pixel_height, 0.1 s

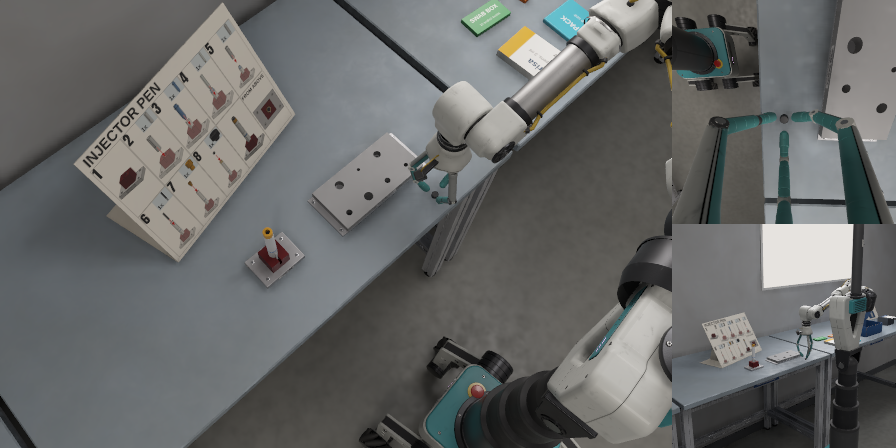R 210 1178 593, 0 100 0, -25 0 97, 27, tips 0 -20 200, 17 10 199, -17 10 200. Base. Camera 1208, 0 92 40, 100 0 0

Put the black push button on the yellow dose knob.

R435193015500500500499t500501500i500499500m500500500 B500500500
